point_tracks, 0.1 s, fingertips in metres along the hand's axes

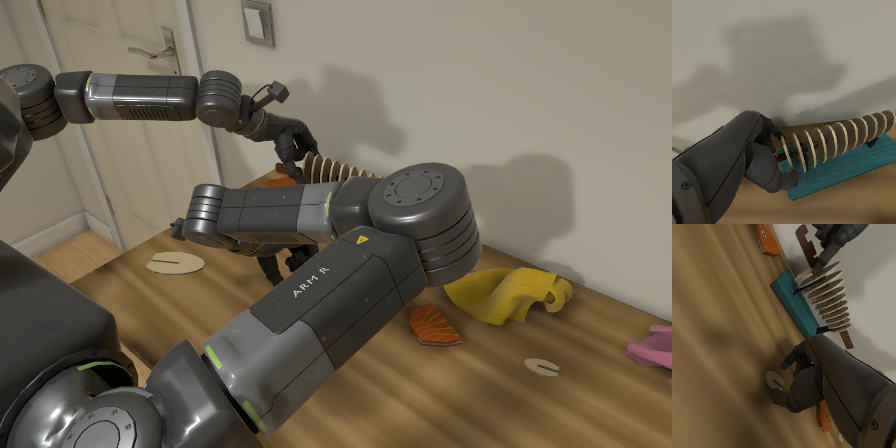R -62 98 854, 34 84 43, 43 -54 72, 20, tips 14 22 125, 15 71 125, 6 43 70, -10 41 62, -21 40 56. L -52 -102 991, 42 82 38, -41 55 -73, 34, tips 15 -13 124, 15 -80 126, 7 -43 74, -10 -40 66, -21 -39 59. Base. Camera 604, -4 -81 -59
0: (268.2, 221.3, 0.803)
1: (290.8, 290.8, 0.840)
2: (302.7, 275.5, 0.869)
3 thumb: (0.014, 0.022, 0.125)
4 index: (0.015, 0.071, 0.125)
5 middle: (0.006, 0.043, 0.070)
6 ring: (-0.010, 0.041, 0.062)
7 little: (-0.021, 0.040, 0.056)
10: (277.9, 112.0, 0.945)
11: (300.9, 176.0, 0.972)
12: (313.6, 162.5, 1.011)
13 thumb: (0.015, -0.013, 0.124)
14 index: (0.015, -0.080, 0.126)
15 middle: (0.007, -0.043, 0.074)
16 ring: (-0.010, -0.040, 0.066)
17 little: (-0.021, -0.039, 0.059)
base: (0.000, 0.000, 0.000)

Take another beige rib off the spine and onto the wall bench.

0: (286.3, 194.5, 0.783)
1: (299.9, 267.4, 0.826)
2: (312.9, 251.3, 0.858)
3 thumb: (0.015, 0.020, 0.125)
4 index: (0.015, 0.073, 0.125)
5 middle: (0.006, 0.044, 0.072)
6 ring: (-0.010, 0.041, 0.064)
7 little: (-0.021, 0.039, 0.058)
10: (276.8, 101.2, 0.933)
11: (300.6, 165.8, 0.961)
12: (312.5, 153.4, 0.998)
13 thumb: (0.015, -0.015, 0.124)
14 index: (0.015, -0.076, 0.125)
15 middle: (0.006, -0.043, 0.071)
16 ring: (-0.010, -0.040, 0.063)
17 little: (-0.021, -0.039, 0.057)
